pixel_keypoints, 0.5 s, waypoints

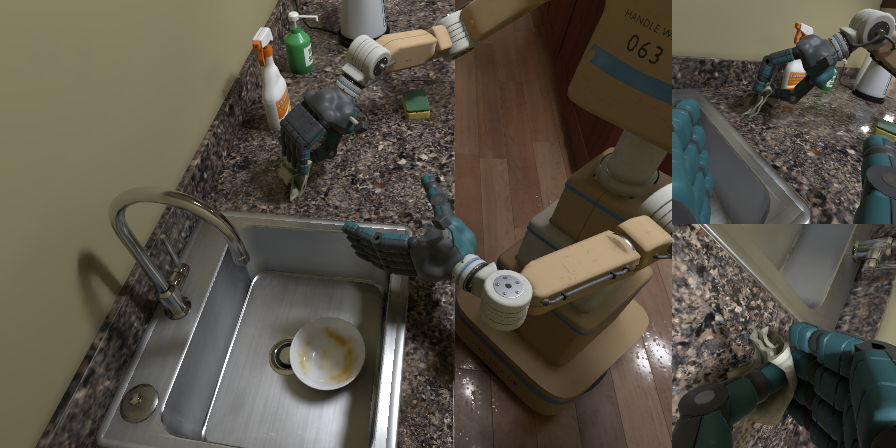R -79 -154 1033, -56 76 32, -67 -20 -72, 0, tips 0 -11 177, 43 15 183, 14 15 183, -14 15 183, -43 15 183. L 116 -20 864, -56 -53 64, 76 -63 15, 156, tips 0 97 180, 43 -93 183, 14 -93 183, -14 -93 183, -43 -93 183. Camera 1650, -8 -64 -77

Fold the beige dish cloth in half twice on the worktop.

R503337513476402510472399515t500512495i500493497m500493497r500493497l500492497 L601534499591442500524526500
